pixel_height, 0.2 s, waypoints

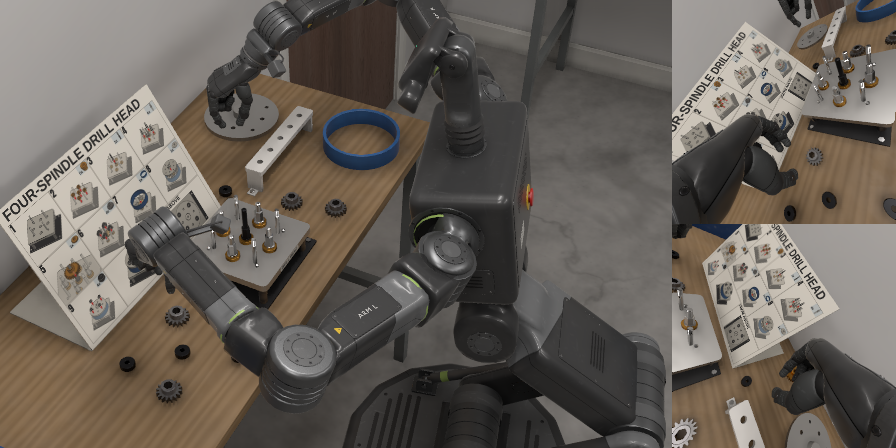R -212 1219 1595, 0 100 -1, -98 0 -20, 8, tips 15 30 124, 15 64 126, 7 43 74, -10 40 66, -21 39 59. L -294 1249 1198, 0 100 0, 37 0 -93, 34, tips 15 -22 124, 24 -71 125, 6 -71 125, -10 -40 66, -21 -39 60. Camera 1391, 0 68 73, 100 0 0

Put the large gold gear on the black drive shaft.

R218118156500502500499t500500500i500500500m500500500r500500499l500500500 L166276142500500500501t500500500i500500500m500500500r500500500l500500500
